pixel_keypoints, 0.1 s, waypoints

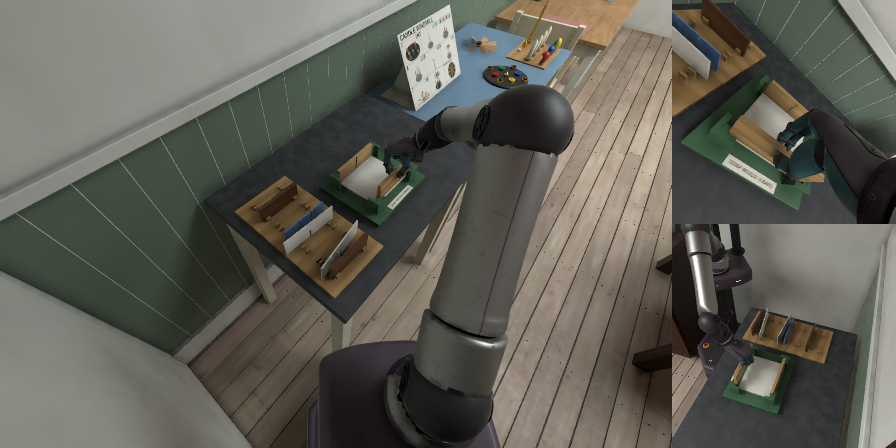R 176 -154 882, 4 58 82, -79 -48 38, 7, tips 15 33 124, 24 56 125, 6 55 126, -10 43 56, -22 42 51. Camera 731, 0 -58 -81

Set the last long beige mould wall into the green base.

R563375504560425505555421501t501518494i498491496m499489494r500499500l501500500
